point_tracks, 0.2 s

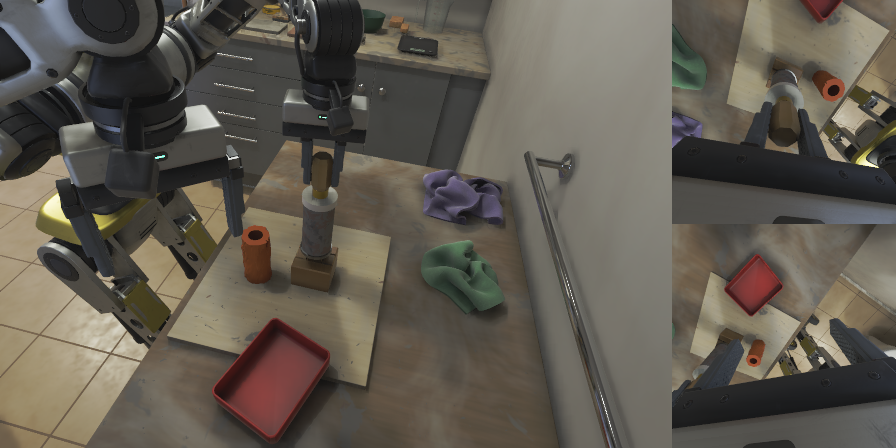R -157 16 379, -8 75 66, -86 29 -43, 110. L -22 -73 591, -9 75 66, -100 -10 -2, 31. Base. Camera 572, 8 -75 -66
0: (142.7, 126.0, 0.300)
1: (237.6, 220.1, 0.407)
2: (97.7, 261.4, 0.351)
10: (326.2, 98.5, 0.513)
11: (303.7, 173.1, 0.591)
12: (337.3, 176.5, 0.592)
base: (0.000, 0.000, 0.000)

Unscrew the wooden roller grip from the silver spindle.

0: (142.7, 126.6, 0.300)
1: (237.6, 220.5, 0.407)
2: (97.7, 261.8, 0.351)
10: (326.2, 98.5, 0.513)
11: (306.8, 175.5, 0.587)
12: (334.1, 174.2, 0.596)
